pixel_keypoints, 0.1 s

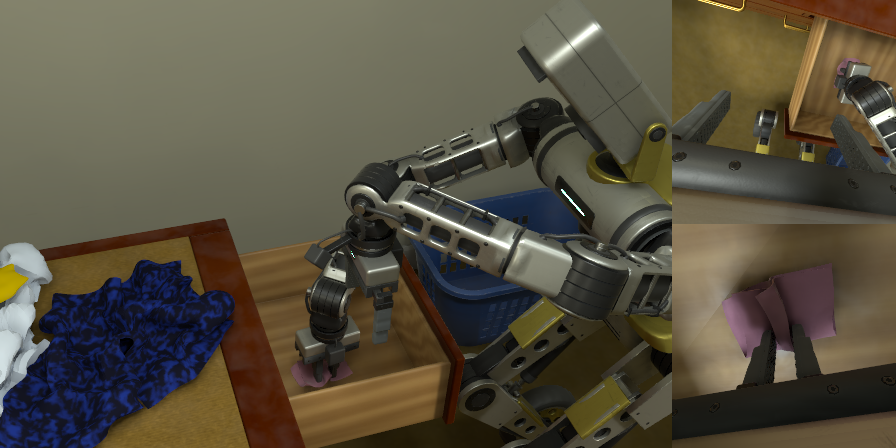R -21 285 1623, -5 74 67, 91 -24 34, 19. L 44 121 1234, -3 78 62, -31 -60 74, 110. Camera 1802, 3 -78 -62

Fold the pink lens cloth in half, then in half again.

R491659500480724501496716500 L533528500
